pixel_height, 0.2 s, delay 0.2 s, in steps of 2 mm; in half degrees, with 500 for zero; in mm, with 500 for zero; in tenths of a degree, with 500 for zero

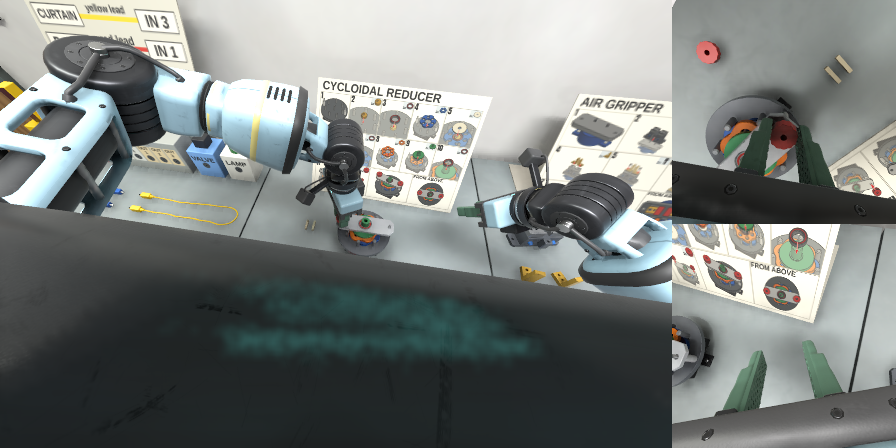R 305 434 318, -18 80 57, 95 0 31, 40. L 12 481 327, 0 100 0, -34 0 94, 26. Base. Camera 1429, 0 84 54, 100 0 0

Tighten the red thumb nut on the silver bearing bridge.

R472207498 L340216474500512500474 B500500500
